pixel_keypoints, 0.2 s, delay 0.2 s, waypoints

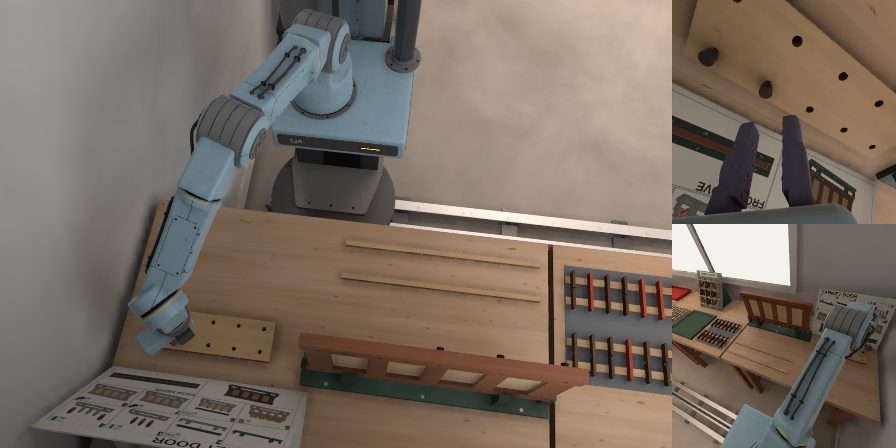R -310 222 1229, 0 44 90, 78 -57 27, 21. Base. Camera 1287, -2 -41 -91

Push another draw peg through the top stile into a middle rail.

R329642513337673513354655512 B500501500
